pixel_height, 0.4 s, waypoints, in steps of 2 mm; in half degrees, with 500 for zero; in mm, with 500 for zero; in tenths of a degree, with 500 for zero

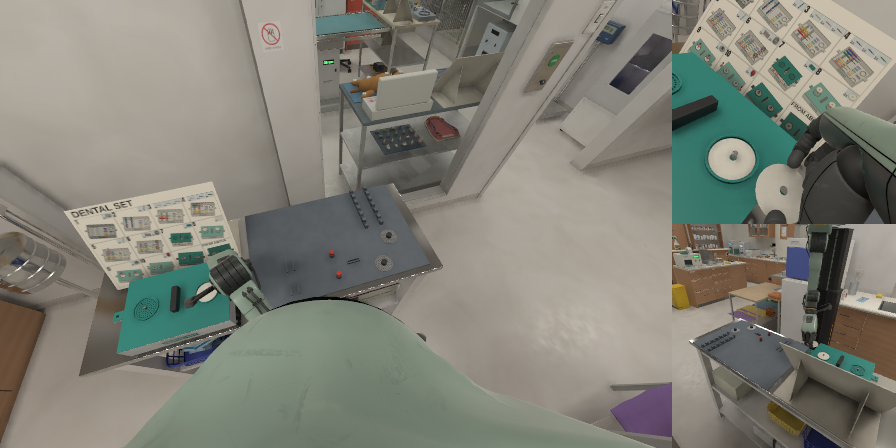R -337 731 287, -12 99 -10, -53 2 85, 33, tips 21 20 132, 22 92 132, 8 53 80, -14 50 71. Base. Camera 1699, 0 82 57, 100 0 0

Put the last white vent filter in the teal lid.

R175294484500500501485t499504499i500495498m500500501r500499501
